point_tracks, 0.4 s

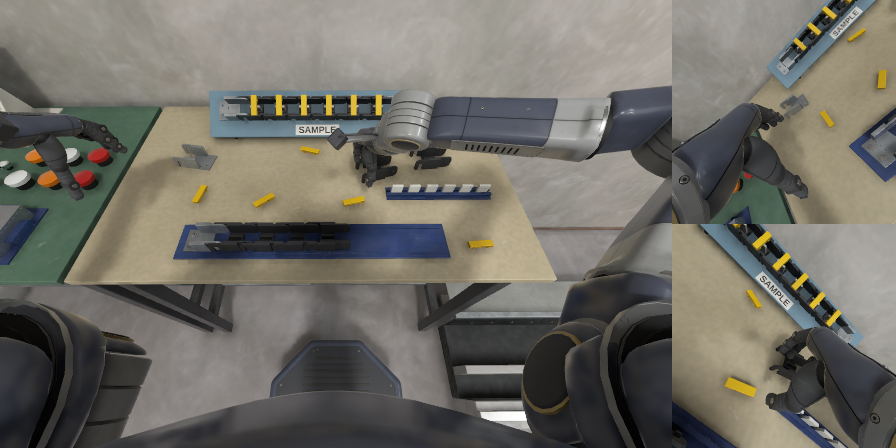R 68 -129 597, -1 53 85, -19 -83 52, 64, tips 15 7 124, 24 86 126, 6 86 125, -10 40 66, -21 39 60. L -437 -101 468, 0 53 85, -18 84 -52, 96, tips 15 12 123, 21 -106 124, 4 -106 125, -13 -107 122, -28 -104 102. Base. Head 0 58. Camera 1376, 0 -53 -85
0: (370.4, 124.4, 0.496)
1: (368.6, 181.6, 0.575)
2: (359.5, 155.8, 0.619)
3: (0.015, 0.007, 0.124)
4: (0.024, 0.086, 0.126)
5: (0.006, 0.086, 0.125)
6: (-0.010, 0.040, 0.066)
7: (-0.021, 0.039, 0.060)
10: (31.5, 108.6, 0.366)
11: (75.1, 192.3, 0.438)
12: (117.1, 146.5, 0.498)
13: (0.015, 0.012, 0.123)
14: (0.021, -0.106, 0.124)
15: (0.004, -0.106, 0.125)
16: (-0.013, -0.107, 0.122)
17: (-0.028, -0.104, 0.102)
base: (0.000, 0.000, 0.000)
head: (0.002, 1.013)

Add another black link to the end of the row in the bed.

0: (385.6, 109.1, 0.539)
1: (383.5, 164.2, 0.619)
2: (371.9, 141.4, 0.662)
3: (0.015, 0.006, 0.124)
4: (0.024, 0.087, 0.126)
10: (31.9, 108.8, 0.366)
11: (75.3, 192.4, 0.438)
12: (117.4, 146.7, 0.498)
base: (0.000, 0.000, -0.001)
head: (-0.001, 1.010)
